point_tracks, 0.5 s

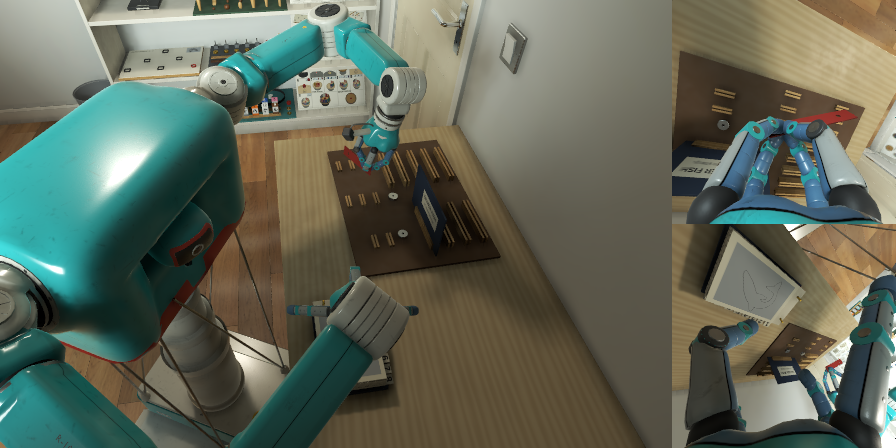R 27 137 671, -4 16 99, 1 -99 16, 63, tips 0 -44 123, 96 0 109, 0 32 114, -95 0 110. L 72 -136 964, -26 59 76, -92 -39 0, 0, tips 0 6 121, 6 0 123, 0 -7 122, -7 0 122. Base. Camera 1549, 0 -67 -74
0: (358.9, 312.5, 0.553)
1: (351.9, 335.9, 0.664)
2: (352.0, 282.6, 0.678)
3: (0.000, -0.044, 0.123)
4: (0.096, 0.000, 0.109)
5: (0.000, 0.032, 0.114)
6: (-0.095, 0.000, 0.110)
10: (384.6, 123.0, 0.872)
11: (362.5, 162.0, 0.964)
12: (370.5, 165.4, 0.964)
13: (0.000, 0.006, 0.121)
14: (0.006, 0.000, 0.123)
15: (0.000, -0.007, 0.122)
16: (-0.007, 0.000, 0.122)
base: (0.000, 0.000, 0.000)

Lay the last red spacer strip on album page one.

0: (360.2, 312.5, 0.557)
1: (352.5, 325.1, 0.672)
2: (349.5, 288.5, 0.679)
3: (0.000, -0.026, 0.111)
4: (0.097, 0.000, 0.109)
5: (0.000, 0.025, 0.111)
6: (-0.097, 0.000, 0.108)
10: (395.4, 156.5, 0.809)
11: (364.3, 206.9, 0.857)
12: (372.9, 209.7, 0.863)
13: (0.000, -0.015, 0.105)
14: (-0.026, 0.000, 0.094)
15: (0.000, 0.024, 0.095)
16: (0.022, 0.000, 0.097)
